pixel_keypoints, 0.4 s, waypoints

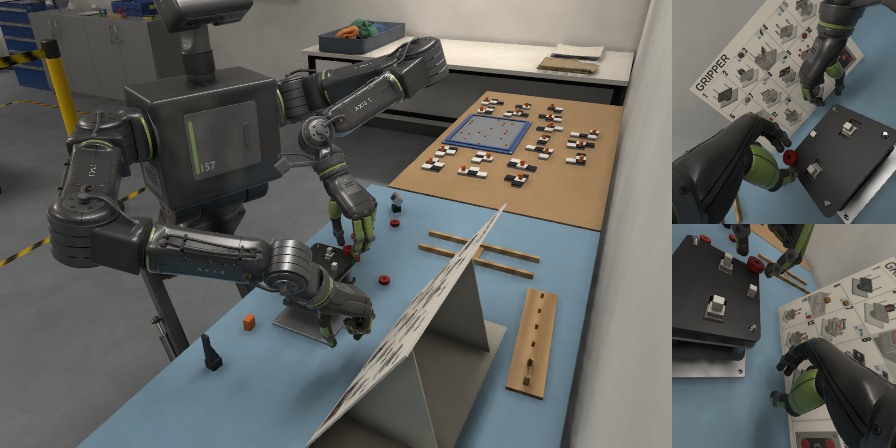R 14 197 893, 1 87 50, 85 -27 45, 31, tips 15 24 125, 24 70 125, 6 69 125, -10 40 66, -21 39 59. L 27 40 1003, 2 87 49, -69 -34 64, 29, tips 15 -25 125, 24 -69 125, 7 -68 126, -10 -40 66, -21 -39 59. Base. Camera 673, -2 -87 -50

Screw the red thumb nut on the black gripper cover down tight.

R506582500493673498520656501t500500500i500500500r500500500l500500500 L511452499503532486521533515t500493500i500505500m500506500r500500500l500500500 B500500500
